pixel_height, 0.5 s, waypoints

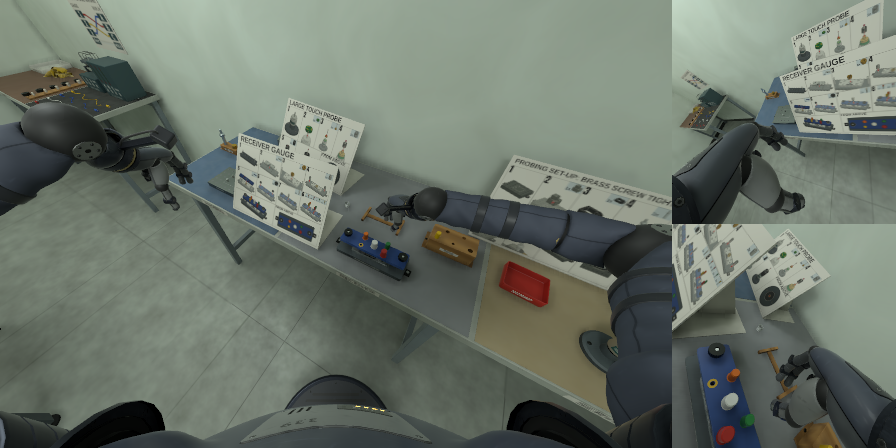R 174 535 457, -3 100 4, -14 -4 99, 26, tips 14 26 125, 24 67 126, 6 67 125, -10 40 66, -21 39 59. L -360 346 391, 1 100 0, 17 0 -99, 73, tips 15 -3 125, 24 -91 126, 6 -91 126, -10 -40 66, -21 -39 59. Base. Head 0 50. Camera 679, 0 77 64, 100 0 0

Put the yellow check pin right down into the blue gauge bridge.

R442223124496471497502t501499500i500502500m500502500r500500500l500500500 L179190333t500500500i500499500m500499500l500500500 B500500500
